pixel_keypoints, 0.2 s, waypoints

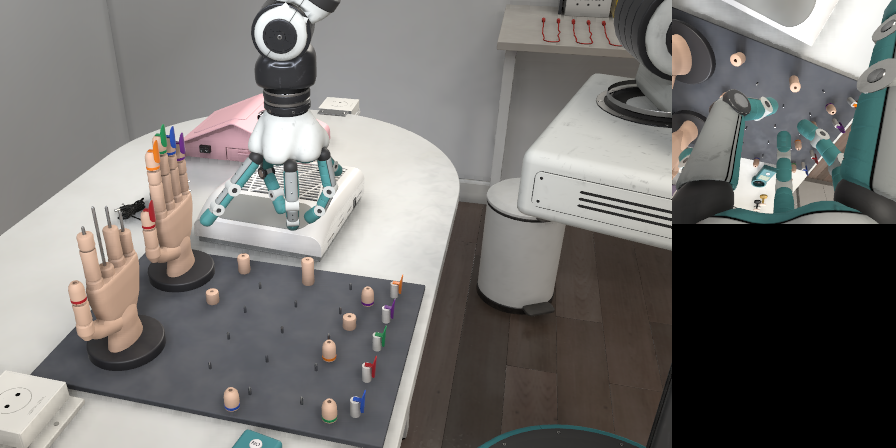R -61 -18 957, 1 87 50, 65 37 -66, 33, tips 0 -25 146, 113 -37 129, 15 20 147, -15 20 147, -113 -36 129. Camera 598, -1 -87 -50

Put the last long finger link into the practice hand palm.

R465389529456492530480517526t500500500i500500500m500501500r499501500l500500500
